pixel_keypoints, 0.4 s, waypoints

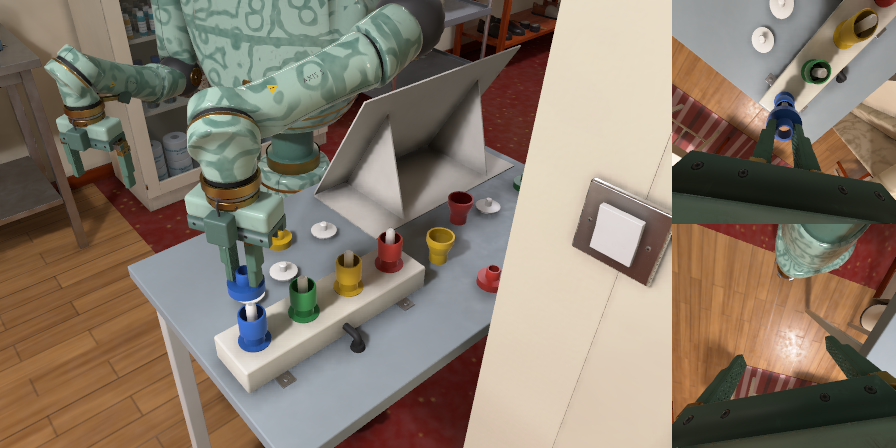R -450 -95 1125, 1 80 60, 94 20 -28, 110. L -119 63 755, 1 80 60, 93 22 -31, 23. Base. Camera 675, -1 -80 -60

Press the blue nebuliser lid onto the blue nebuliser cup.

R253342500 L397460503418578505398569500 B500500500
